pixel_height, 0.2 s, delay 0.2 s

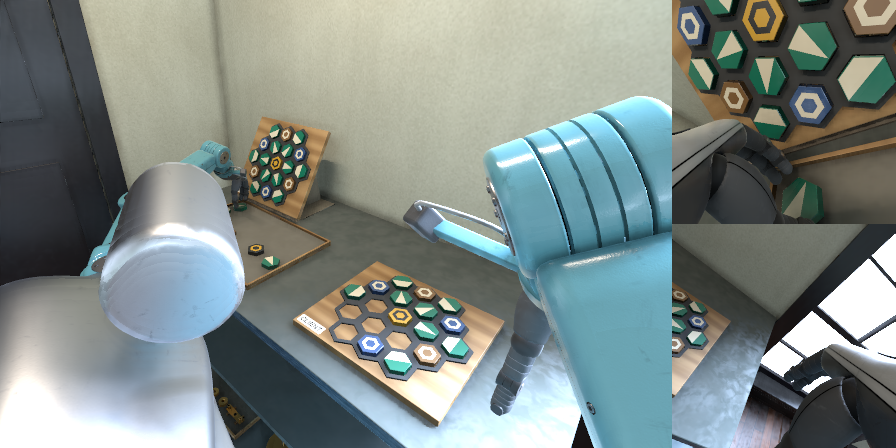R 190 254 222, 0 100 0, 83 0 56, 96, tips 15 -12 123, 21 106 124, 4 106 125. L -320 510 1140, 0 100 0, -16 0 -99, 49, tips 15 -15 125, 21 -79 125, 4 -78 125. Base. Camera 550, 1 46 89, 100 -3 0

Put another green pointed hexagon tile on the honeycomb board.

R540366296 L239200036500499500502t500500500i500499500m500498500 B500500500
